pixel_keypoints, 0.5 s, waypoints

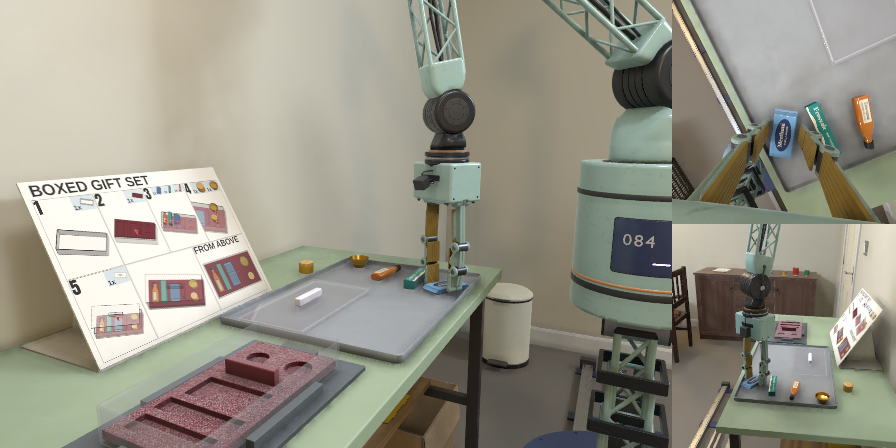R 228 110 1062, 1 99 17, -48 -15 86, 59. Base. Camera 328, -1 -99 -17

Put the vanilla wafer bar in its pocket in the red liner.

R607493500614581511597572490 B500500500
